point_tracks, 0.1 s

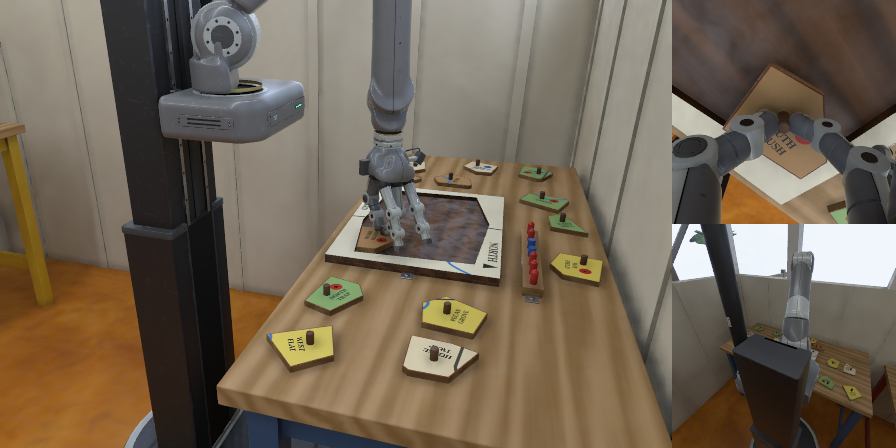R 105 0 1187, -1 93 37, 51 32 -80, 7, tips 0 -17 175, 30 108 170, 0 14 178, -30 96 176. Base. Camera 517, 1 -92 -39
0: (385.4, 170.2, 1.143)
1: (379.3, 221.2, 1.198)
2: (386.5, 225.2, 1.177)
3: (0.000, -0.017, 0.175)
4: (0.030, 0.108, 0.170)
5: (0.000, 0.014, 0.178)
6: (-0.030, 0.096, 0.176)
base: (0.000, 0.000, 0.000)

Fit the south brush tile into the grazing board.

0: (384.9, 171.4, 1.145)
1: (379.8, 222.9, 1.197)
2: (385.1, 225.9, 1.181)
3: (0.000, -0.006, 0.172)
5: (0.000, -0.002, 0.171)
6: (-0.030, 0.095, 0.176)
